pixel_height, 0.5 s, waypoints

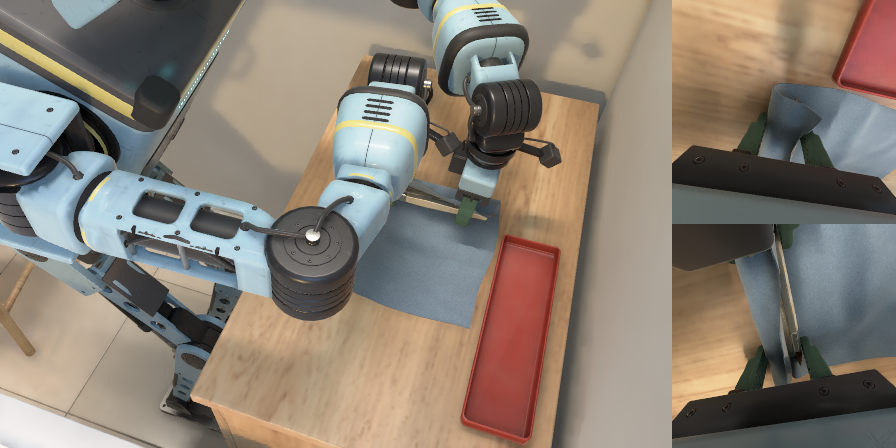R 87 756 656, 5 100 -2, -35 -1 -94, 46. L 198 755 614, -8 100 3, -35 1 -94, 45. Base. Camera 771, -1 79 61, 100 1 0

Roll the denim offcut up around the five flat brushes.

R394185015500500500498 L466204016500500500499
